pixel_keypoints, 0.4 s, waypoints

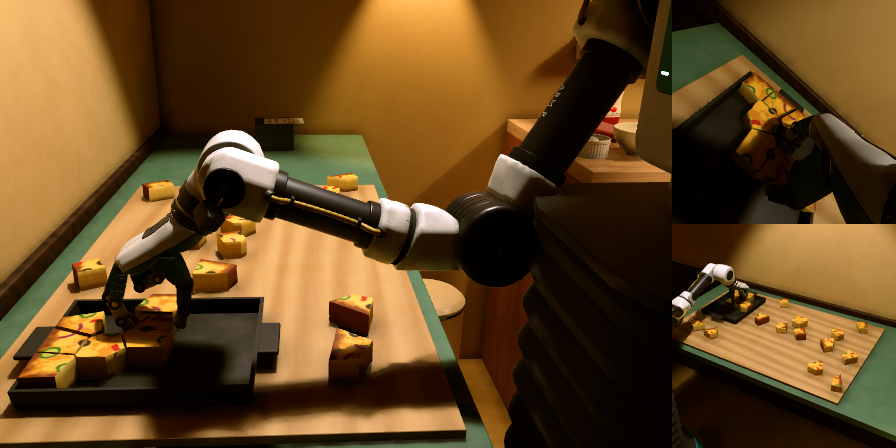R -228 119 771, -2 93 36, -99 2 -10, 44, tips 15 16 125, 24 75 125, 6 75 125, -10 43 56, -22 42 51. Base. Camera 439, 1 -93 -36

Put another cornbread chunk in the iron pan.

R309502497345634498290636497t500500500i500503500m500503500r500498504l500498504 B500500500
